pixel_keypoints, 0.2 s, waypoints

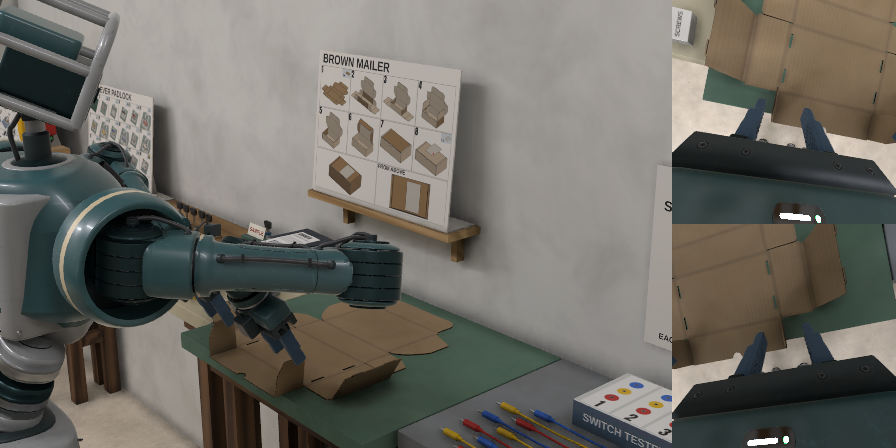R -81 211 1627, 40 74 55, 62 22 -75, 50. L -212 164 1786, 40 74 54, 62 22 -75, 50. Base. Camera 768, -2 -95 -30

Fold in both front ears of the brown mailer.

R414646507443701506461716514 L348594506393659513378646505 B500500500
